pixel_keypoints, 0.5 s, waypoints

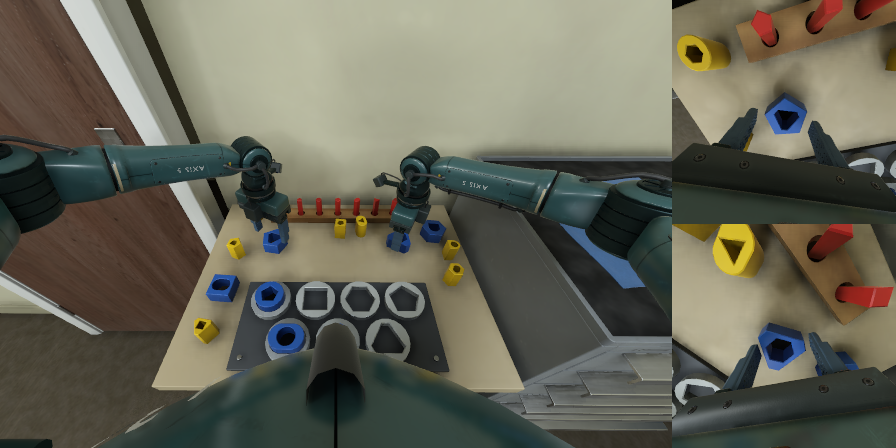R 166 31 640, 1 69 72, 48 -63 60, 67. L -160 19 621, 0 70 72, 88 34 -32, 72. Base. Head 0 46. Camera 510, 0 -70 -72

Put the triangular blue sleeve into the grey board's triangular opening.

R573465502559530514567506490 L425453500 B500500500
